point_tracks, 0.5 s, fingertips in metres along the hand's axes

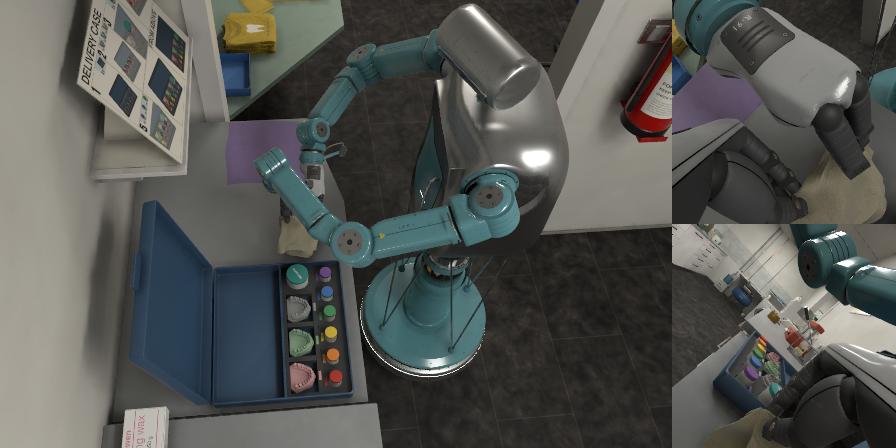R -57 -22 1619, -8 85 52, 4 52 -85, 1, tips 14 35 125, 21 51 126, 4 51 127. L -129 -23 1620, 2 86 52, -1 52 -86, 1, tips 16 -33 124, 21 -48 125, 4 -49 124. Base. Camera 1454, 4 -54 -84
0: (316.3, 174.4, 1.558)
1: (313.4, 212.8, 1.629)
2: (313.5, 216.9, 1.610)
3 thumb: (0.014, 0.035, 0.125)
4 index: (0.021, 0.051, 0.126)
5 middle: (0.004, 0.051, 0.127)
10: (283.4, 173.5, 1.558)
11: (285.9, 216.2, 1.611)
12: (286.6, 212.2, 1.629)
13 thumb: (0.016, -0.033, 0.124)
14 index: (0.021, -0.048, 0.125)
15 middle: (0.004, -0.049, 0.124)
base: (0.000, 0.000, 0.000)

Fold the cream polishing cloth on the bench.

0: (316.5, 171.7, 1.595)
1: (313.7, 209.5, 1.665)
2: (313.7, 213.2, 1.648)
3 thumb: (0.016, 0.048, 0.121)
4 index: (0.020, 0.045, 0.123)
5 middle: (0.004, 0.045, 0.123)
10: (284.4, 170.8, 1.594)
11: (286.8, 212.5, 1.648)
12: (287.4, 208.8, 1.665)
13 thumb: (0.016, -0.042, 0.122)
14 index: (0.020, -0.041, 0.123)
15 middle: (0.004, -0.047, 0.123)
